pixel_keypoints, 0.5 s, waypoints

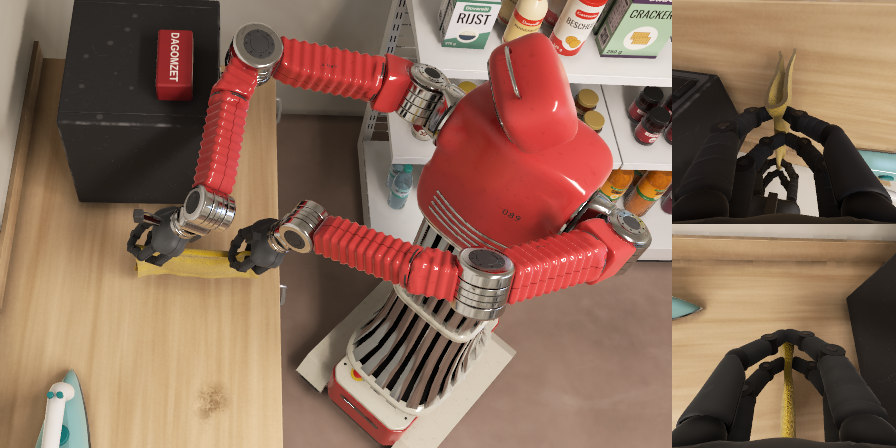R -389 49 1615, -68 33 65, -1 -90 43, 0, tips 18 -2 147, 18 7 149, -18 14 146, -18 -3 146. L -191 64 1638, -57 25 78, -1 95 -31, 1, tips 18 2 147, 18 -15 146, -18 -3 147, -18 6 147. Camera 2513, 12 -50 -86

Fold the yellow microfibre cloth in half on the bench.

R337534497304569497305550498t500531478i500454464m500459473r500539469 L434554496405576498404565496t501471479i500542472m500542465r500459468
